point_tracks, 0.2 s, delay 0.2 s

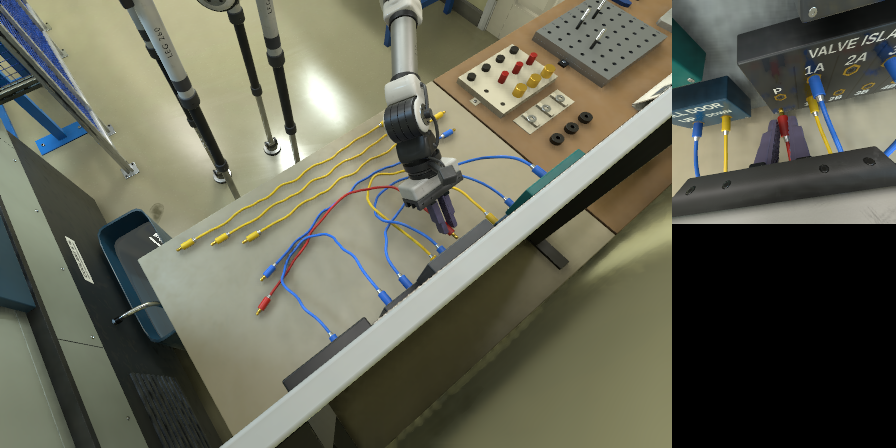R 220 1 710, 44 81 40, -79 55 -25, 14. Base. Camera 769, -1 -43 -90
0: (425.3, 171.1, 0.663)
1: (451.6, 218.7, 0.715)
2: (439.5, 228.0, 0.706)
base: (0.000, 0.000, 0.000)

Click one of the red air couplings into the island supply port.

0: (429.3, 177.5, 0.666)
1: (452.6, 226.4, 0.716)
2: (445.4, 232.0, 0.711)
